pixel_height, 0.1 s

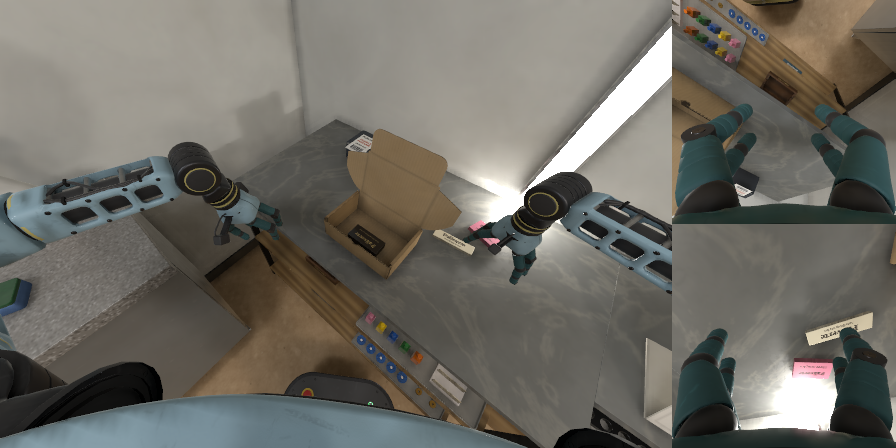R 393 512 294, 8 99 6, -54 0 84, 112, tips 19 -67 131, 19 66 131, -19 66 131, -19 -66 132. L -183 468 339, 23 96 14, -97 20 15, 64, tips 19 40 131, 19 -41 131, -19 -40 131, -19 40 131. Base. Head 7 53. Camera 615, 0 80 60, 100 0 0

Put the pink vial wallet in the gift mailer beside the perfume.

R498239089498503503500t500500500i500500500m500499500r500501500 L260228147500500500501t500500499i500500500m500500500r500499499 B500500500 E501500
